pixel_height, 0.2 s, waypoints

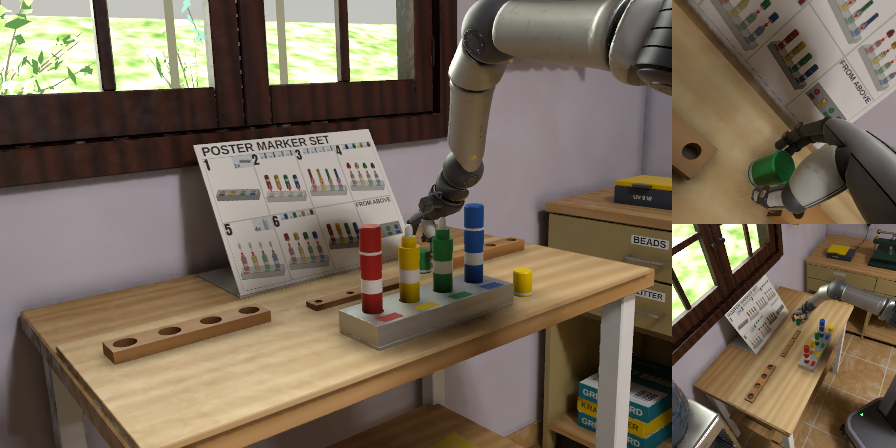R 152 326 1196, 0 100 0, -53 0 85, 44, tips 13 11 105, 20 68 105, 5 68 105, -8 34 56. Base. Camera 365, -1 21 98, 100 4 0

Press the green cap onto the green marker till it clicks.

R422255039500500500493t500504500i500495500m500495500r500499499 B500500500
